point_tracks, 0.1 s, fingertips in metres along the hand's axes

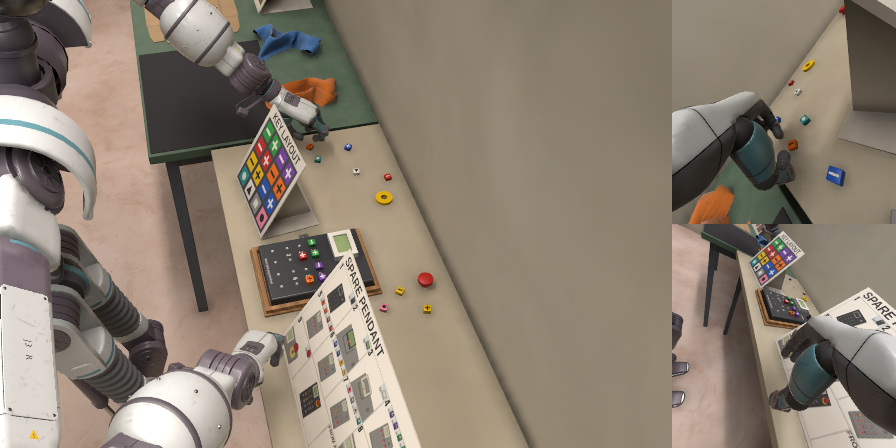R -153 297 1370, 1 63 78, 37 -73 58, 70, tips 21 13 153, 30 103 155, 6 104 155. L -75 -236 1956, 21 57 80, -95 -8 31, 13, tips 24 -35 133, 26 -82 135, 9 -55 92. Base. Camera 2094, 1 -67 -74
0: (250.0, 345.3, 1.276)
1: (246.2, 395.7, 1.343)
2: (266.2, 356.4, 1.396)
3 thumb: (0.021, 0.013, 0.153)
4 index: (0.030, 0.103, 0.155)
5 middle: (0.006, 0.104, 0.155)
10: (297.1, 108.1, 1.860)
11: (302.6, 137.8, 1.961)
12: (313.6, 138.4, 1.951)
13 thumb: (0.024, -0.035, 0.133)
14 index: (0.026, -0.082, 0.135)
15 middle: (0.009, -0.055, 0.092)
base: (0.000, 0.000, 0.000)

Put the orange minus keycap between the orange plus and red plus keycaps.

0: (249.9, 345.6, 1.276)
1: (246.1, 396.0, 1.344)
2: (266.1, 356.7, 1.396)
10: (296.4, 109.7, 1.866)
11: (301.9, 139.1, 1.967)
12: (313.0, 139.7, 1.957)
